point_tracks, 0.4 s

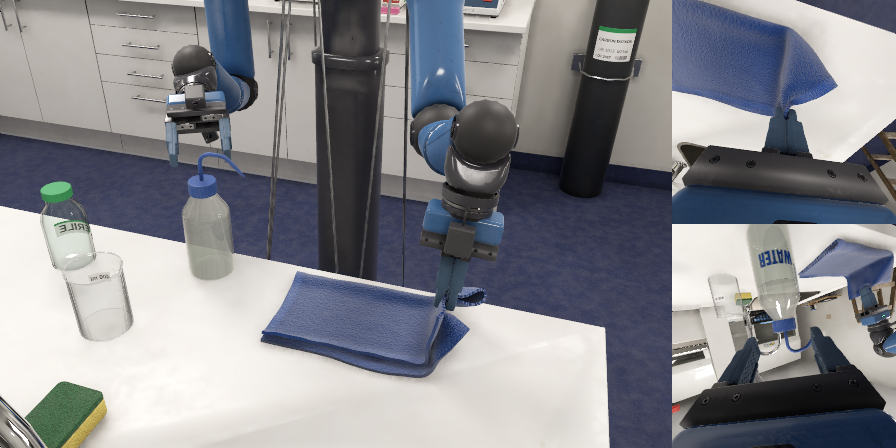R -215 -112 995, 18 77 -61, 98 -10 16, 72. L 145 96 825, -14 92 37, 96 22 -18, 5. Camera 600, 0 -85 -52
0: (195.8, 102.8, 1.068)
1: (169.5, 155.0, 0.987)
2: (228.5, 150.2, 1.002)
10: (464.8, 211.4, 0.781)
11: (454.7, 298.2, 0.823)
12: (435.9, 293.7, 0.827)

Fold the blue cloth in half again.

0: (195.8, 102.9, 1.068)
1: (169.6, 155.1, 0.987)
2: (228.5, 150.2, 1.002)
10: (444.3, 190.9, 0.786)
11: (436.3, 281.1, 0.818)
12: (421.1, 278.0, 0.822)
